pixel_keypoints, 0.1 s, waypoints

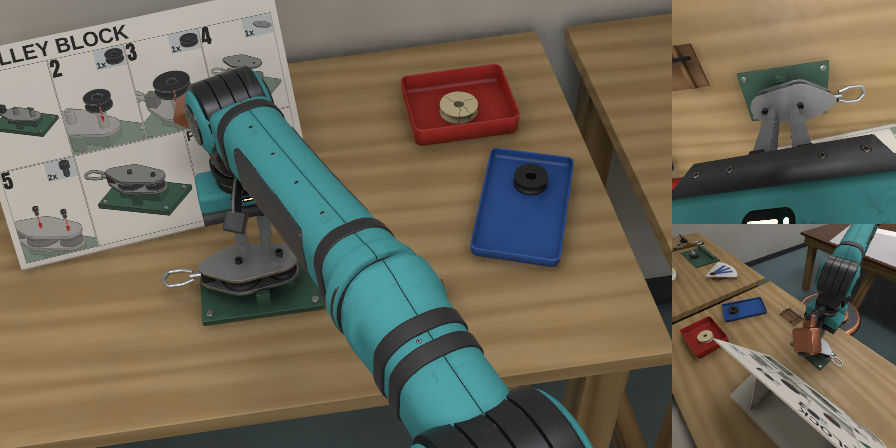R -103 25 1267, 6 67 74, -97 20 -10, 16. Base. Camera 1877, -6 -67 -74

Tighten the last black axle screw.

R420427500437511508427542493 B500500500
